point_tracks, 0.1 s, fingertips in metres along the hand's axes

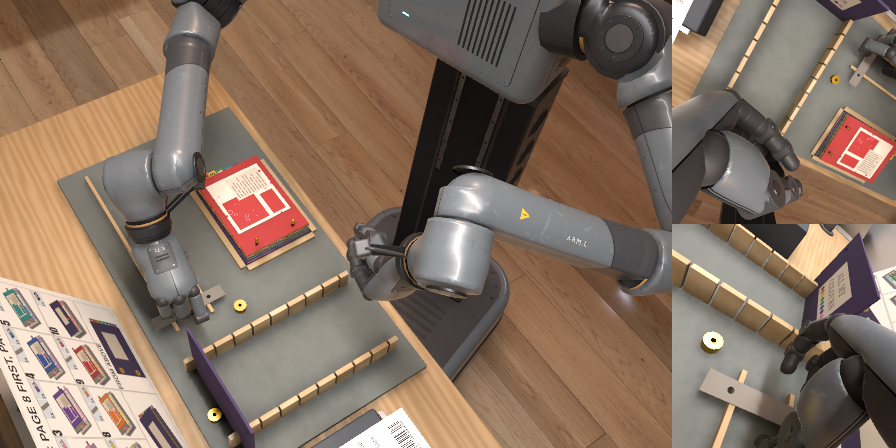R -233 120 1166, -6 56 83, 42 77 -48, 35, tips 17 7 121, 26 74 110, 6 43 75, -13 40 67. L 32 21 995, -32 -55 77, 11 -83 -54, 5, tips 17 -36 124, 24 -58 124, 6 -58 124, -14 -58 121. Camera 1091, 6 -56 -83
0: (174.6, 260.9, 1.067)
1: (177.4, 286.7, 1.180)
2: (189.0, 316.2, 1.153)
3 thumb: (0.017, 0.007, 0.121)
4 index: (0.026, 0.074, 0.110)
5 middle: (0.006, 0.043, 0.075)
6 ring: (-0.013, 0.040, 0.067)
10: (395.0, 295.6, 0.902)
11: (360.9, 230.6, 0.988)
12: (358.4, 246.6, 1.002)
13 thumb: (0.017, -0.036, 0.124)
14 index: (0.024, -0.058, 0.124)
15 middle: (0.006, -0.058, 0.124)
16 ring: (-0.014, -0.058, 0.121)

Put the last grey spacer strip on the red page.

0: (174.9, 263.5, 1.074)
1: (178.9, 292.0, 1.184)
2: (187.9, 314.8, 1.163)
3 thumb: (0.017, 0.017, 0.108)
4 index: (0.026, 0.068, 0.109)
5 middle: (0.006, 0.043, 0.076)
6 ring: (-0.013, 0.040, 0.066)
10: (395.0, 295.7, 0.902)
11: (360.9, 230.7, 0.988)
12: (358.3, 246.7, 1.002)
13 thumb: (0.017, -0.036, 0.123)
14 index: (0.024, -0.057, 0.124)
15 middle: (0.006, -0.058, 0.125)
